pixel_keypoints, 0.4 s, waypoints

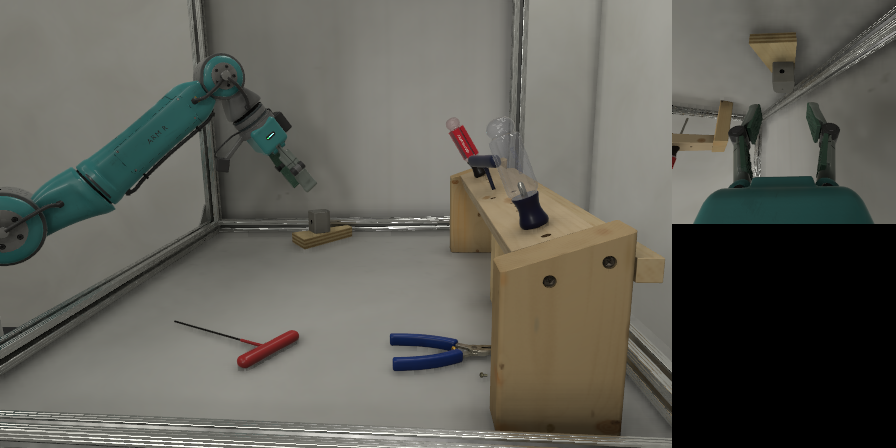R -65 -80 986, 57 71 41, -42 -17 89, 58. Camera 243, -4 -98 -21

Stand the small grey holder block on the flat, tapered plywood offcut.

R423354497471432497456427497
